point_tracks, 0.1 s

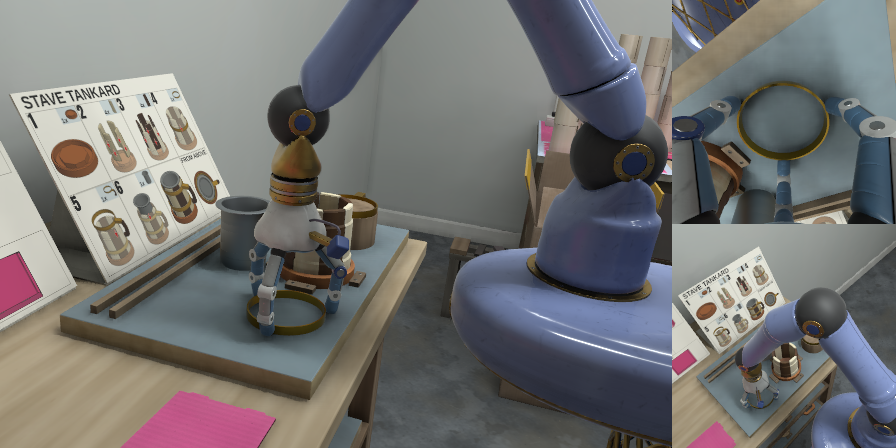R -67 108 812, -9 94 33, -97 -1 -23, 103, tips 0 -62 147, 51 29 147, -51 29 147. Base. Camera 1220, 9 -94 -33
0: (290.4, 219.2, 0.772)
1: (329.5, 302.8, 0.826)
2: (237.9, 304.6, 0.798)
3: (0.000, -0.062, 0.147)
4: (0.051, 0.029, 0.147)
5: (-0.051, 0.029, 0.147)
base: (0.000, 0.000, 0.000)

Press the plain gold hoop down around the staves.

0: (290.5, 216.4, 0.771)
1: (324.3, 300.5, 0.823)
2: (243.7, 302.0, 0.798)
3: (0.000, -0.061, 0.147)
4: (0.044, 0.026, 0.147)
5: (-0.044, 0.025, 0.147)
